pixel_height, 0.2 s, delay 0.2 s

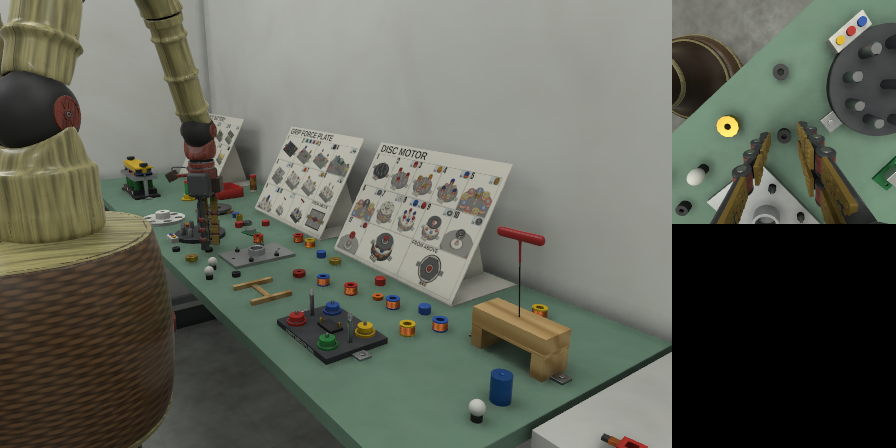R -335 416 1311, 0 100 0, 8 0 100, 36. Base. Camera 449, 0 28 96, 100 1 0

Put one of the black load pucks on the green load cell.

R207243021501500500464
